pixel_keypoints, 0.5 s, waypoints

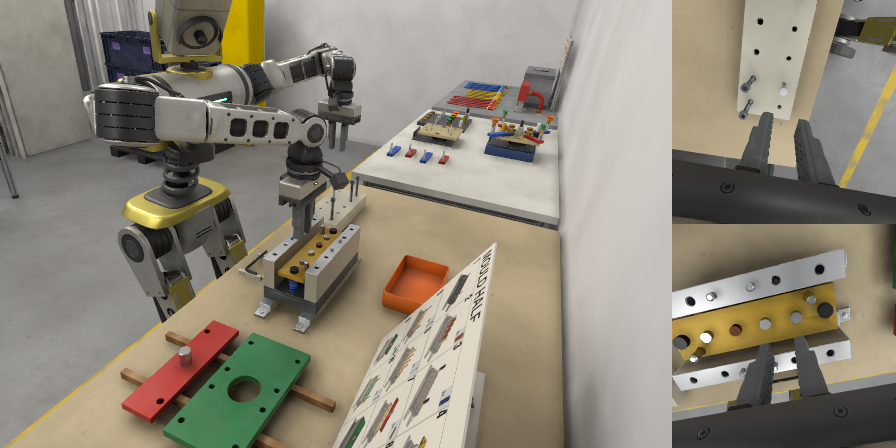R -68 12 872, -6 88 47, -41 40 -82, 21. L 3 -223 1227, -6 88 47, -89 -26 37, 23. Base. Camera 1436, 6 -88 -47

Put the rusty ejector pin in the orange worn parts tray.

R486414552487487549479499551 L503318500 B500500500
